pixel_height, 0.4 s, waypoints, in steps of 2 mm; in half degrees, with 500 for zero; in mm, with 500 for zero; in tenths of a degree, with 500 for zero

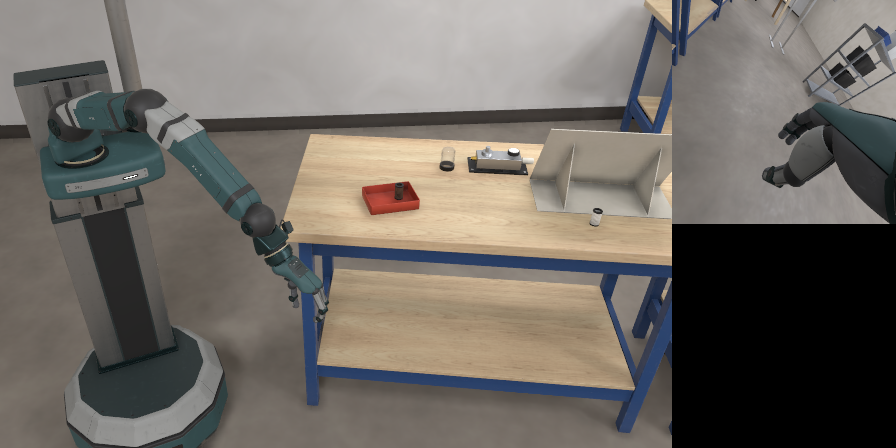R -73 972 1044, 0 100 0, 81 0 -59, 50, tips 15 14 125, 21 79 126, 4 80 125. Base. Camera 1960, 0 58 82, 100 1 0

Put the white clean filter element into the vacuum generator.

R306308494500500500501t500500500i500501500m500500500 B612508581
